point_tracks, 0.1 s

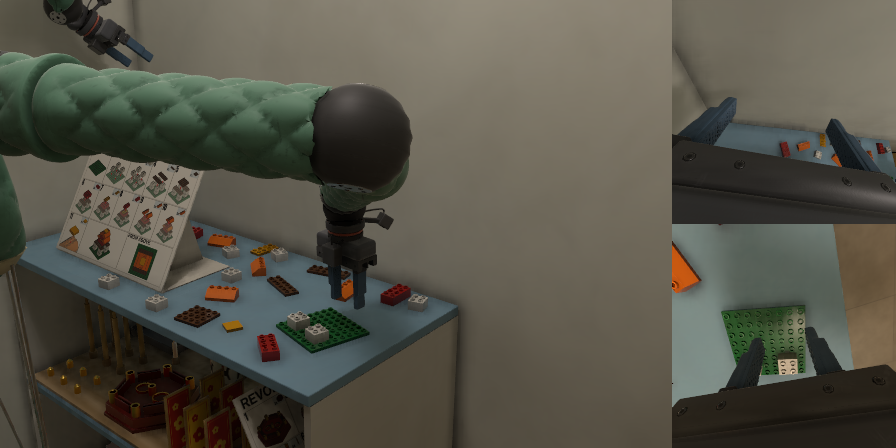R 21 134 1373, 3 94 35, 68 23 -70, 50. L -496 -411 1850, 65 46 60, 65 6 -76, 110. Base. Camera 643, -1 -95 -32
0: (344.6, 235.1, 1.332)
1: (333.6, 290.1, 1.398)
2: (360.0, 301.5, 1.349)
10: (94.4, 27.9, 1.778)
11: (147.4, 55.0, 1.801)
12: (123.9, 60.5, 1.899)
base: (0.000, 0.000, 0.000)

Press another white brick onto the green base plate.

0: (367.8, 230.5, 1.359)
1: (355.5, 284.4, 1.425)
2: (385.2, 294.0, 1.382)
10: (94.4, 27.9, 1.777)
11: (147.4, 54.9, 1.800)
12: (123.9, 60.5, 1.899)
